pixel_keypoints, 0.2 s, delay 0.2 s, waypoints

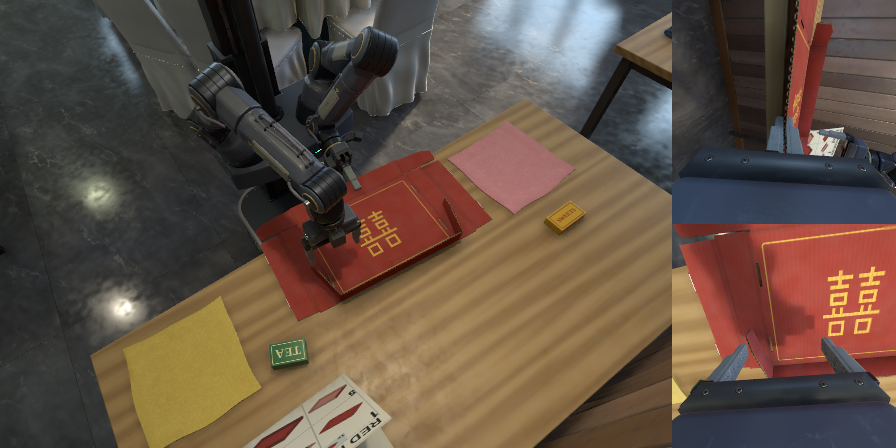R -4 57 966, 8 55 83, 89 -42 19, 106. L 57 -106 1163, 47 84 -26, 5 -32 -95, 2. Base. Camera 1706, -8 -55 -83

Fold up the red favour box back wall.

R492493500473552500520518499 L501387481519440499519442493 B500500500
